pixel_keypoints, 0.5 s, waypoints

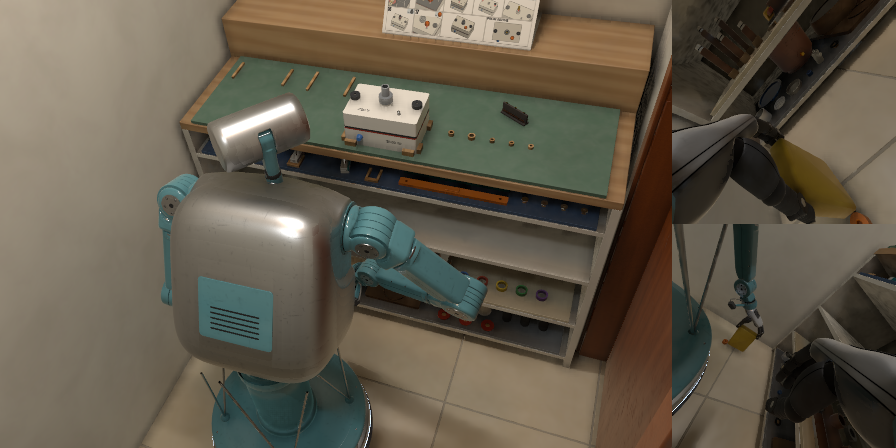R 15 206 1924, 3 62 78, -78 -47 40, 26, tips 15 26 125, 21 67 125, 4 67 125. L -330 325 2207, 2 61 80, -34 75 -56, 96, tips 13 7 124, 21 -103 123, 4 -104 126. Base. Camera 1984, -10 -66 -74

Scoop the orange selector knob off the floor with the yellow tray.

R503568500509606501499596499t500500500i500500500m500500500 L398612499397657501409621497t500478503i500510502m500514500 B500500500
